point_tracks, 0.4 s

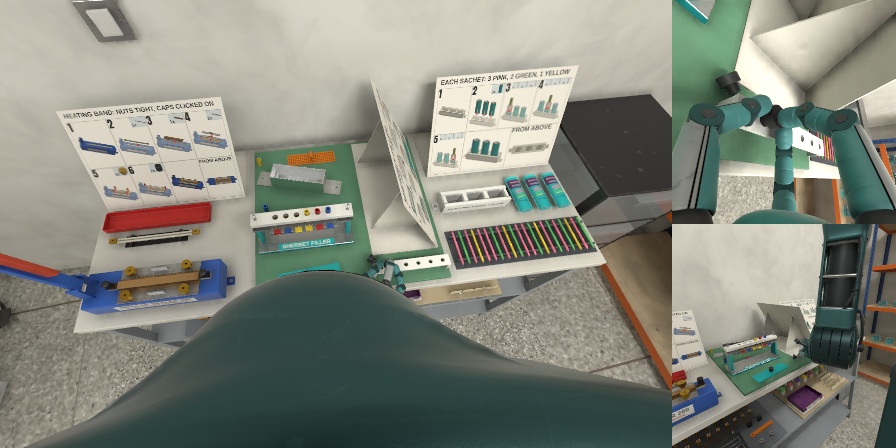R 138 106 795, 30 -64 71, 88 -12 -47, 14, tips 0 -23 153, 3 1 144, -18 10 152. Base. Head -7 62. Camera 823, 0 -47 -88
0: (379.1, 301.3, 0.710)
1: (381.8, 263.9, 0.803)
2: (394.2, 263.2, 0.787)
3: (0.000, -0.023, 0.153)
4: (0.003, 0.001, 0.144)
5: (-0.018, 0.010, 0.152)
base: (0.000, 0.000, 0.000)
head: (-0.121, 1.082)

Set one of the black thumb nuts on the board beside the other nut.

0: (377.7, 304.7, 0.703)
1: (378.0, 266.7, 0.799)
2: (395.9, 265.8, 0.776)
3: (0.000, -0.030, 0.153)
4: (0.017, 0.009, 0.149)
5: (-0.025, 0.015, 0.152)
